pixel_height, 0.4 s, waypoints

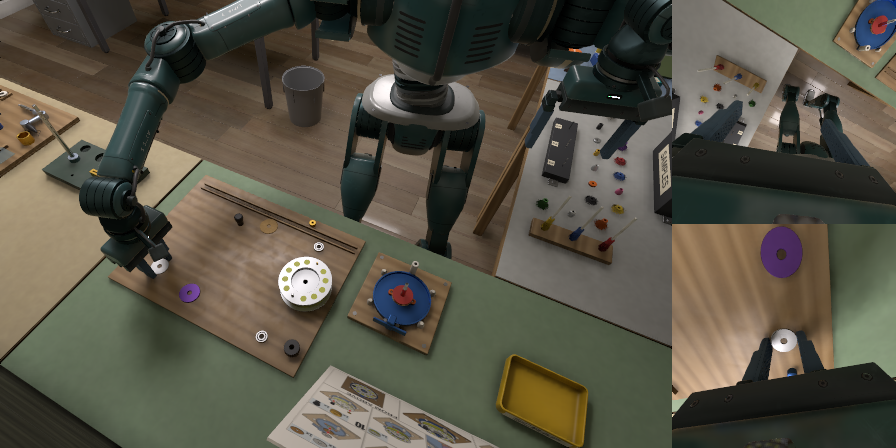R -347 661 370, 0 100 0, -45 0 -90, 35. L 390 405 456, 0 100 0, -98 0 19, 110. Base. Camera 681, 2 81 58, 100 -2 0

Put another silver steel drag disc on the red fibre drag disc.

R159262025500500500488 L568143276 B500500500
